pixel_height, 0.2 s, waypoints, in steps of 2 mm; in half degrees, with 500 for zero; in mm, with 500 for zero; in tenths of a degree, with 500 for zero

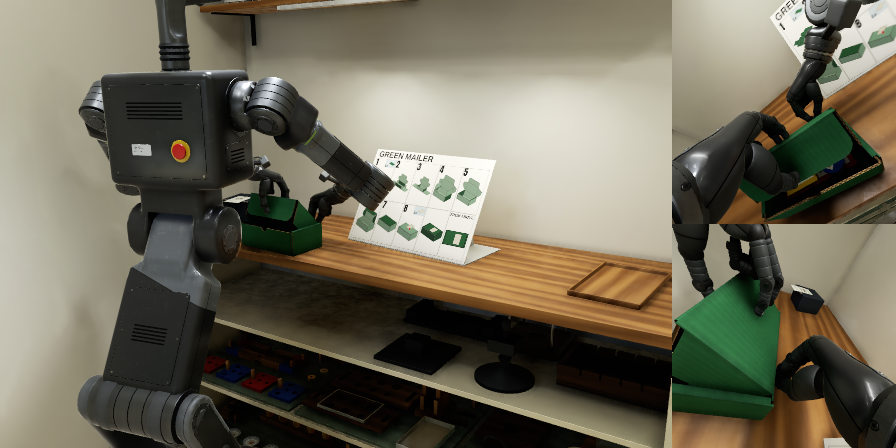R -83 494 1898, -33 94 -8, -58 -14 80, 0, tips 15 42 124, 23 48 125, 6 47 124, -10 43 56, -22 42 51. L -192 418 1865, 11 99 12, -64 16 -75, 53, tips 15 -13 124, 24 -80 125, 6 -80 125, -10 -40 60, -21 -40 55. Base. Camera 1367, -1 25 97, 100 3 0

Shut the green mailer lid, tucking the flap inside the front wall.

R312225437500499500500t502517493i499493497m499496497r500500500l501499501 L271212464521499483486t501499500i500502500m501503500r500499502l500501502 B500500500
